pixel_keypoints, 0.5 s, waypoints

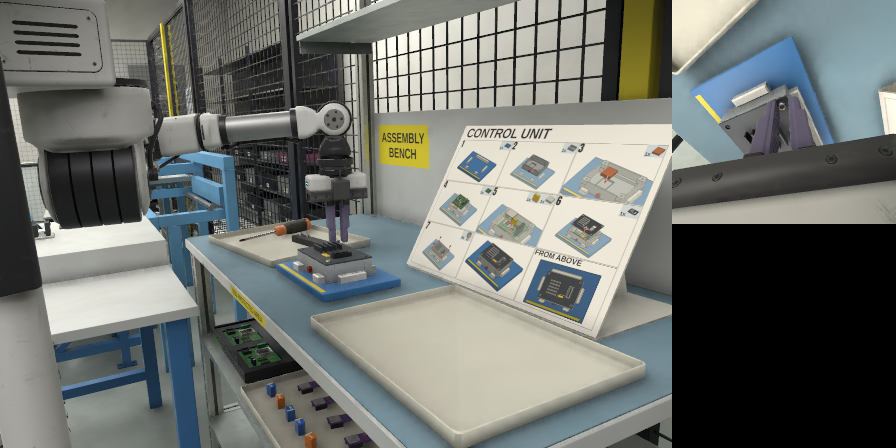R 4 23 1022, 4 98 20, 97 -9 23, 12. Base. Camera 1145, -5 -98 -20

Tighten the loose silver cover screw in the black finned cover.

R499425501500518492502514509
